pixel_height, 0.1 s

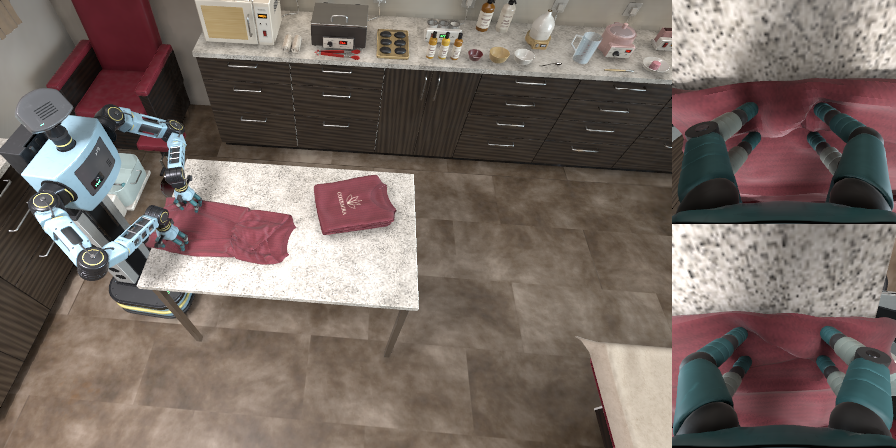R -699 1520 919, -1 100 0, -98 -1 19, 75, tips 18 -46 131, 19 46 131, -19 46 131, -19 -46 131. L -673 1521 1128, 0 100 0, 98 0 -19, 57, tips 19 39 131, 19 -35 131, -19 -35 131, -19 35 131. Base. Camera 1540, 1 83 56, 100 -1 0

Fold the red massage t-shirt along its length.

R170242020500500500501t500499500i500500500m500501500r500500500 L185204018500500500499t500499500i500499500m500500500r500500500 B500500500
